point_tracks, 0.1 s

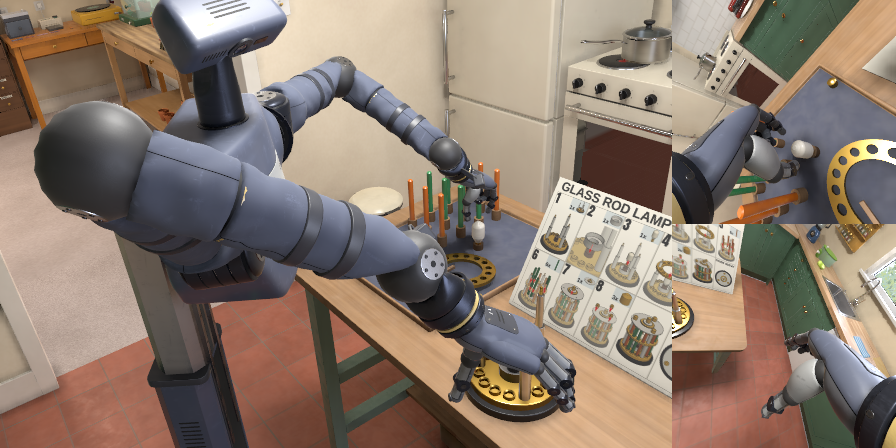R 201 196 734, 11 86 49, 99 -8 -8, 96, tips 15 -12 123, 21 106 124, 4 106 125, -13 107 122, -28 104 102. L 354 -28 1554, 5 80 60, -88 32 -36, 30, tips 15 -16 124, 15 -78 125, 6 -44 75, -10 -40 66, -22 -39 59. Base. Camera 892, -11 -86 -49
0: (508.8, 308.2, 0.675)
1: (456.0, 392.5, 0.738)
2: (556.2, 386.6, 0.729)
3: (0.015, -0.012, 0.123)
4: (0.021, 0.106, 0.124)
5: (0.004, 0.106, 0.125)
6: (-0.013, 0.107, 0.122)
7: (-0.028, 0.104, 0.102)
10: (482.0, 170.7, 1.482)
11: (469.4, 214.8, 1.545)
12: (485.5, 208.5, 1.563)
13: (0.015, -0.016, 0.124)
14: (0.015, -0.078, 0.125)
15: (0.006, -0.044, 0.075)
16: (-0.010, -0.040, 0.066)
17: (-0.022, -0.039, 0.059)
base: (0.000, 0.000, 0.000)

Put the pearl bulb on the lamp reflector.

0: (509.0, 308.3, 0.675)
1: (456.1, 392.6, 0.738)
2: (556.4, 386.7, 0.729)
10: (482.2, 171.5, 1.484)
11: (469.5, 215.6, 1.547)
12: (485.7, 209.2, 1.565)
13: (0.015, -0.015, 0.124)
14: (0.015, -0.079, 0.125)
16: (-0.010, -0.040, 0.067)
